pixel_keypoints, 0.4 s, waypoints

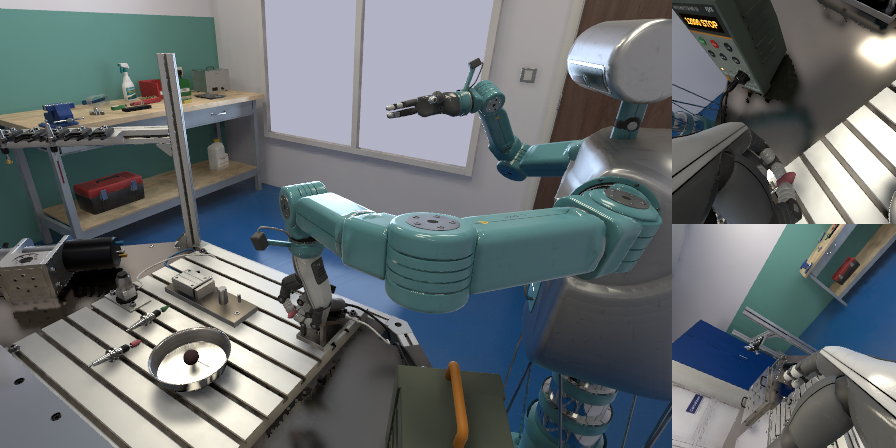R 179 -282 961, -66 27 -70, -73 1 69, 96, tips 15 -12 123, 21 106 124, 4 106 125. L -83 169 747, -50 65 57, -72 -68 14, 0, tips 18 -38 105, 18 -59 107, 6 -44 63. Camera 1432, 2 -90 -44

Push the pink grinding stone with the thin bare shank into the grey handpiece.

L486578504449628501458642500t500493497i501507496m500500500
